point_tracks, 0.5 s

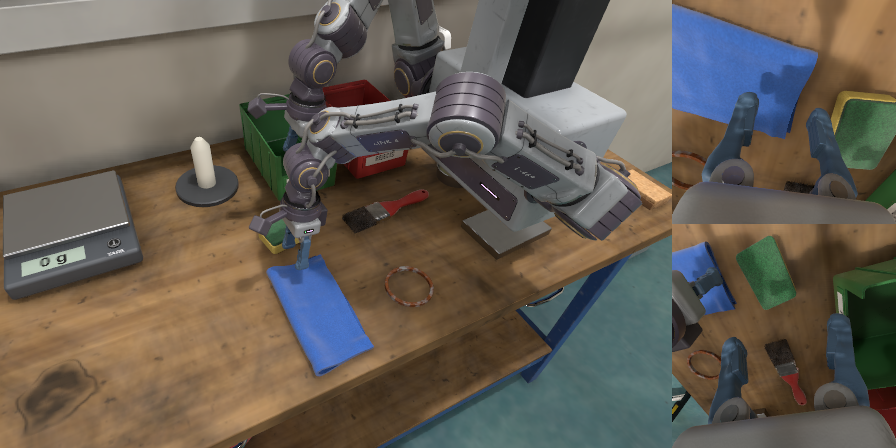R -69 -124 834, -18 75 63, -46 -63 62, 72. L -73 50 813, -14 78 60, -46 -59 66, 44. Base. Camera 668, 5 -72 -69
0: (306.7, 96.7, 0.758)
1: (308.5, 170.3, 0.806)
2: (288.3, 143.8, 0.863)
10: (301.1, 196.6, 0.741)
11: (287.7, 239.7, 0.834)
12: (302.0, 262.1, 0.792)
base: (0.000, 0.000, 0.000)

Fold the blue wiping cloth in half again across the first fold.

0: (306.9, 96.9, 0.758)
1: (308.7, 170.6, 0.806)
2: (288.5, 143.9, 0.863)
10: (300.6, 197.5, 0.741)
11: (286.7, 240.4, 0.835)
12: (301.0, 262.8, 0.793)
